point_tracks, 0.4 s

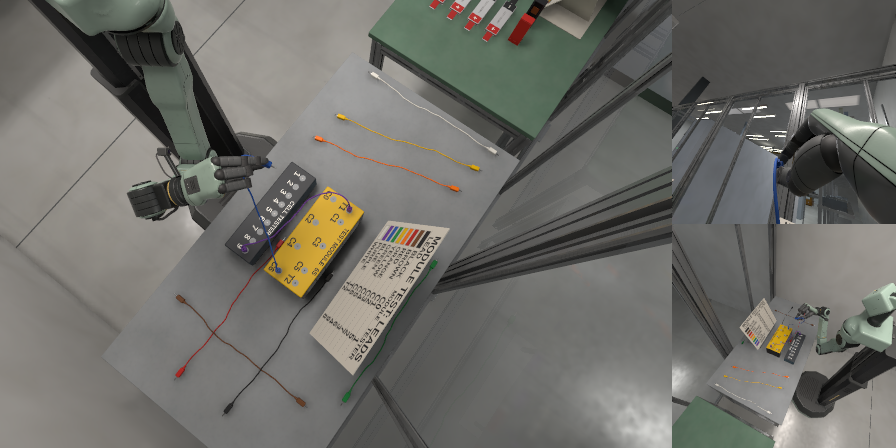R -166 -129 871, 89 -24 38, 39 -2 -92, 0, tips 18 43 148, 22 69 150, 8 54 76, -13 52 68. Base. Camera 1289, 0 -22 -98
0: (200.4, 173.3, 0.824)
1: (256.5, 163.2, 0.880)
2: (258.5, 161.7, 0.861)
3: (0.018, 0.043, 0.148)
4: (0.022, 0.069, 0.150)
5: (0.008, 0.054, 0.076)
6: (-0.013, 0.052, 0.068)
base: (0.000, 0.000, 0.000)

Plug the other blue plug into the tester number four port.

0: (224.7, 164.0, 0.908)
1: (271.9, 149.8, 0.967)
2: (274.8, 149.3, 0.949)
3: (0.026, 0.078, 0.132)
4: (0.029, 0.035, 0.133)
5: (0.008, 0.053, 0.075)
6: (-0.013, 0.051, 0.067)
